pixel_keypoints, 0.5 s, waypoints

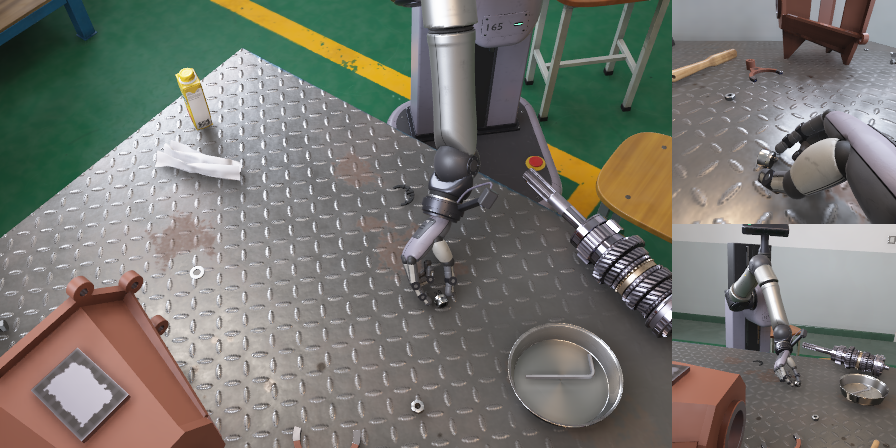R 154 106 1045, 33 94 13, -92 34 -16, 13, tips 13 21 105, 13 57 105, 6 37 62, -8 34 55. Camera 930, -8 -59 -80

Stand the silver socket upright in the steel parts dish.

R575492500606599499594606501t502522493i503479493m500500495r500500496
